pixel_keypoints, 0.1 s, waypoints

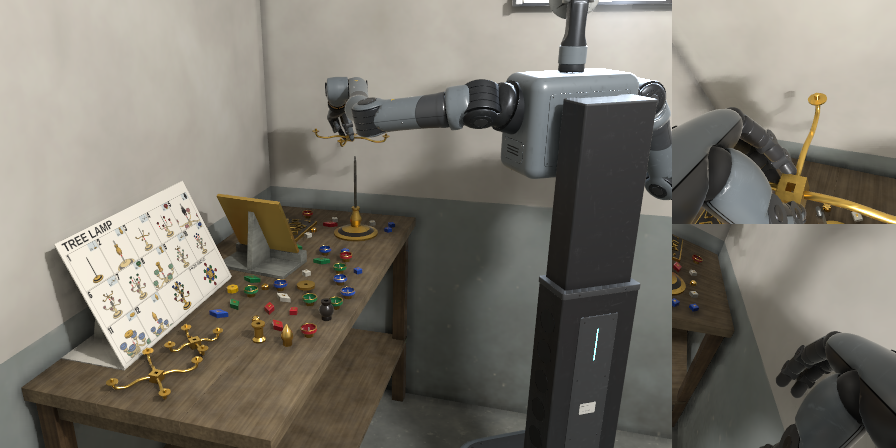R 640 -186 2138, -12 90 42, -55 -41 73, 59, tips 17 9 123, 27 84 125, 6 84 124, -13 40 66. L 44 -306 2164, 34 83 44, 38 30 -88, 23, tips 17 -26 123, 25 -65 124, 6 -66 124, -14 -43 56. Base. Camera 810, -2 -94 -34

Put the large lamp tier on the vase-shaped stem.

R694367500696424498676411501t500500500i500500500m500501500r500501499 L503332508516380511512378505t505470489i499515495m500514494r500500500 B499500500
